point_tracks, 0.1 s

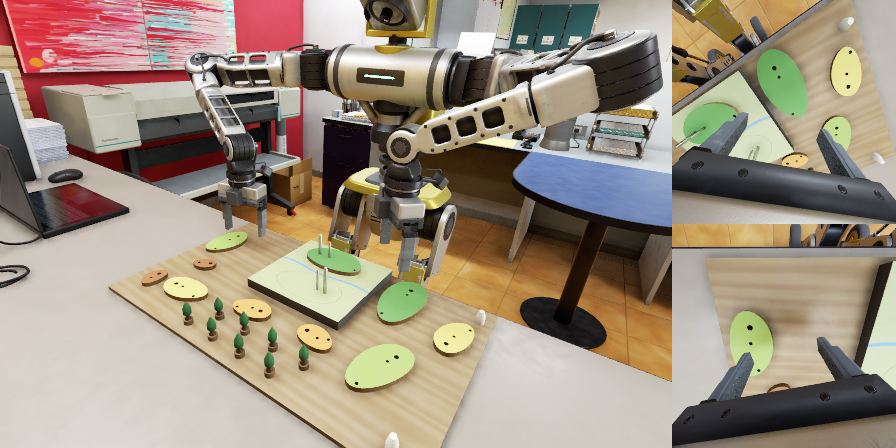R -234 10 957, -4 90 43, 93 19 -31, 89. L 113 52 721, -4 90 43, 21 43 -88, 96. Base. Camera 496, 4 -90 -43
0: (240.9, 182.5, 0.905)
1: (226.4, 222.9, 0.974)
2: (262.5, 230.9, 0.940)
10: (400.5, 191.7, 0.669)
11: (404.4, 265.7, 0.670)
12: (383.5, 236.0, 0.772)
base: (0.000, 0.000, 0.000)

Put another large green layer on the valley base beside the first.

0: (228.2, 182.4, 0.920)
1: (217.5, 220.4, 0.997)
2: (246.8, 231.8, 0.945)
10: (407.7, 212.0, 0.701)
11: (420.7, 280.1, 0.711)
12: (381.8, 253.8, 0.795)
